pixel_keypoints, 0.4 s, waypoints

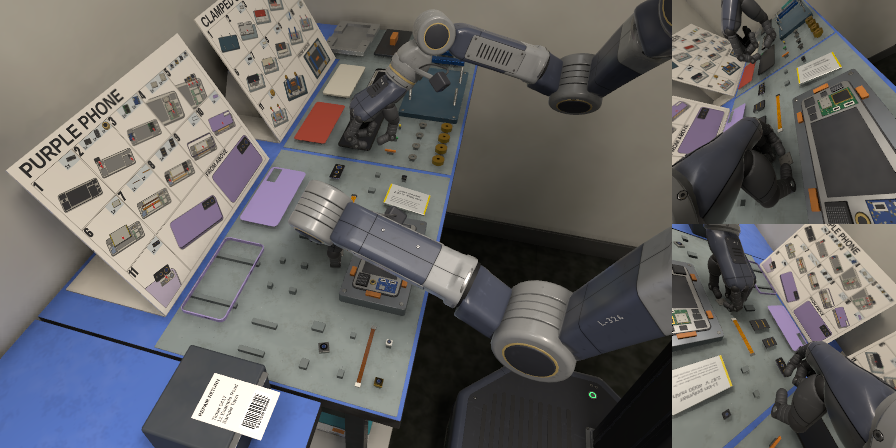R 71 -153 956, 3 71 70, -96 21 -17, 9, tips 17 30 107, 18 65 108, 7 43 74, -10 40 66, -21 39 60. L 0 52 853, 2 71 70, 0 70 -71, 5, tips 17 -31 107, 18 -60 109, 6 -43 74, -10 -40 66, -21 -39 60. Base. Camera 636, -3 -71 -71

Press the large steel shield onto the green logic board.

R536302500542381501525386500t500501500i500500500m500500500r500500500l499500499 L497462492499544495499532491t501495497i501505497m500500497r500500496l501500497 B500500500
